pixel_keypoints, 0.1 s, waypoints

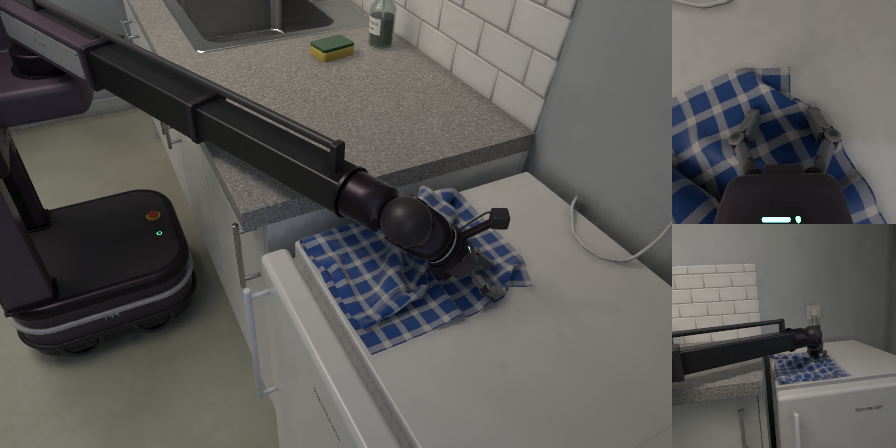R 249 87 835, 77 46 44, 2 67 -74, 55. Camera 1473, 3 -75 -66

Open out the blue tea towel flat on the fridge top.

R605533499650559498662607502
